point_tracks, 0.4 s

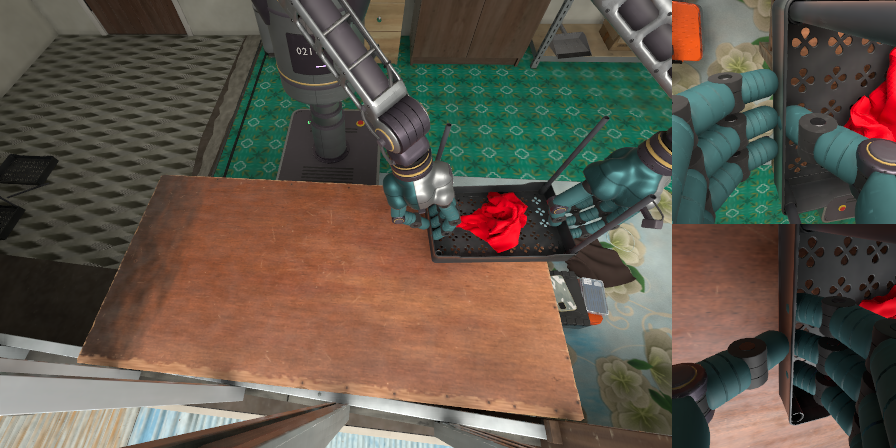R 245 -5 821, 37 49 79, 93 -18 -32, 0, tips 0 -10 227, 37 15 233, 0 15 233, -37 15 233. L 585 -12 801, -18 48 86, -98 -9 -15, 0, tips 0 9 229, 37 -18 233, 0 -18 234, -37 -19 233. Camera 803, -5 -48 -88
0: (419.8, 196.0, 0.726)
1: (422.7, 221.8, 0.825)
2: (430.4, 220.4, 0.818)
3: (0.000, -0.010, 0.227)
4: (0.037, 0.015, 0.233)
5: (0.000, 0.015, 0.233)
6: (-0.037, 0.015, 0.233)
10: (601.9, 192.2, 0.698)
11: (556.1, 218.0, 0.799)
12: (562.7, 218.8, 0.802)
13: (0.000, 0.009, 0.229)
14: (0.037, -0.018, 0.233)
15: (0.000, -0.018, 0.234)
16: (-0.037, -0.019, 0.233)

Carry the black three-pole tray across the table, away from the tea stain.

0: (400.7, 197.0, 0.721)
1: (405.7, 223.0, 0.819)
2: (413.5, 221.6, 0.813)
3: (0.000, 0.004, 0.220)
4: (0.037, 0.004, 0.229)
5: (0.000, 0.005, 0.230)
6: (-0.037, 0.004, 0.229)
10: (582.6, 194.5, 0.696)
11: (538.1, 219.4, 0.798)
12: (544.8, 220.2, 0.801)
13: (0.000, -0.008, 0.220)
14: (0.037, -0.010, 0.230)
15: (0.000, -0.006, 0.229)
16: (-0.037, -0.010, 0.230)
